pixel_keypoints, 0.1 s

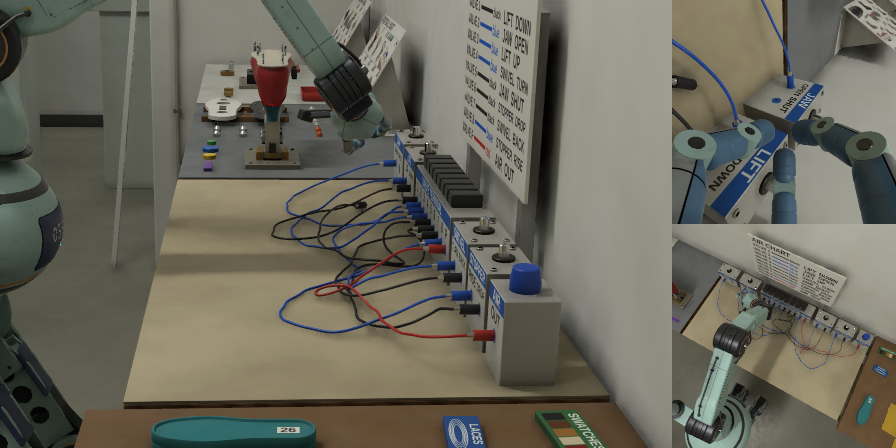R 52 -168 2075, 16 24 96, 49 -86 13, 16, tips 0 -17 146, 13 7 146, -13 8 146. Base. Camera 1344, 2 -96 -28

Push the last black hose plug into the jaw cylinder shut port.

R513331502519379501533352500t500498501i503502501m497502501 B500500500
